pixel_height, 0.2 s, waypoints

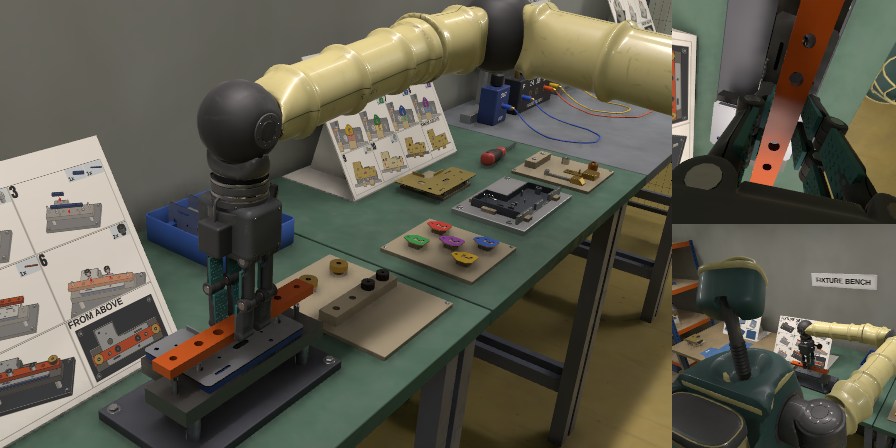R -86 468 751, 0 100 0, 80 0 -60, 28. Camera 594, 2 42 91, 100 -5 0

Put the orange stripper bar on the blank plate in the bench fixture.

R240315122500500500472
